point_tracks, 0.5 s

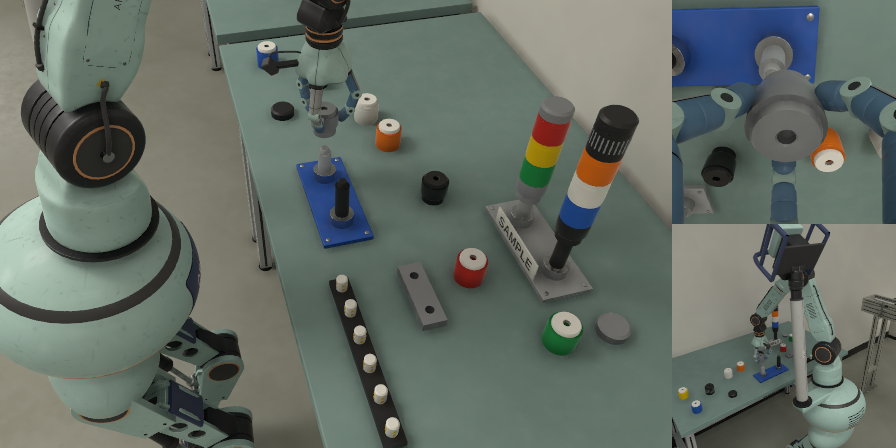R -20 -190 1088, -1 68 73, 28 -70 66, 42, tips 0 -28 145, 26 16 146, -25 15 146. Base. Camera 804, 1 -69 -73
0: (323.3, 55.5, 1.000)
1: (318.2, 125.9, 1.067)
2: (328.5, 105.3, 1.108)
3: (0.000, -0.028, 0.145)
4: (0.026, 0.016, 0.146)
5: (-0.025, 0.015, 0.146)
base: (0.000, 0.000, 0.000)

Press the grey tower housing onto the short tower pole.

0: (322.4, 62.3, 1.000)
1: (318.5, 129.9, 1.072)
2: (326.3, 114.2, 1.103)
3: (0.000, 0.004, 0.128)
4: (-0.014, -0.008, 0.118)
5: (0.013, -0.007, 0.118)
